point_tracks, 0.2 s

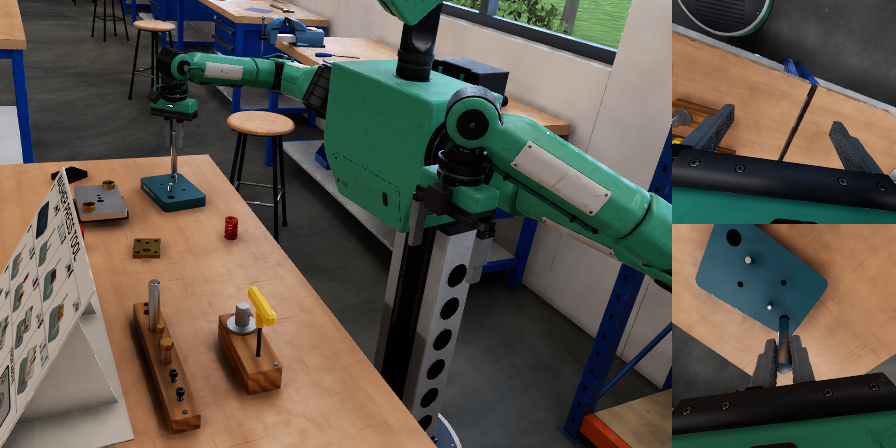R -432 -218 1688, -11 90 43, -98 -18 11, 15. L 156 45 920, -11 89 43, 58 41 -70, 110. Base. Camera 1592, 11 -89 -43
0: (173.3, 97.5, 1.636)
1: (179.5, 142.6, 1.686)
2: (166.9, 140.5, 1.690)
10: (458.4, 177.8, 0.868)
11: (475.0, 275.0, 0.874)
12: (412.6, 235.0, 0.966)
base: (0.000, 0.000, 0.000)

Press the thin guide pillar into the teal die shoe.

0: (173.2, 97.4, 1.635)
1: (176.7, 142.1, 1.686)
2: (169.5, 140.9, 1.688)
10: (458.4, 177.9, 0.868)
11: (474.9, 275.1, 0.874)
12: (412.5, 235.1, 0.966)
